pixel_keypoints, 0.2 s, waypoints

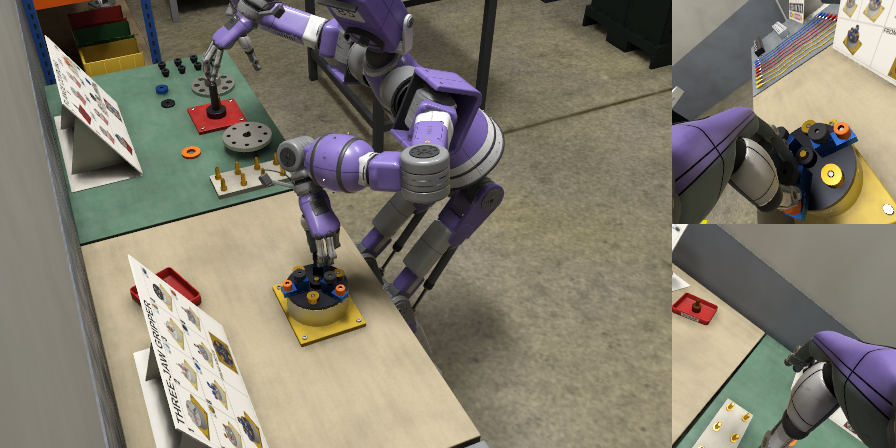R -246 -369 1833, 2 77 64, -90 29 -32, 96, tips 15 -12 123, 21 106 124, 4 106 125, -13 107 122. L -38 66 1629, 3 77 63, -47 -55 69, 31, tips 15 -23 124, 24 -70 125, 6 -70 125, -10 -40 66. Base. Camera 1211, -2 -77 -64

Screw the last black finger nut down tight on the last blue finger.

L479479500477535498486553502t500495500i500505500m500505500r500500499 B500500500
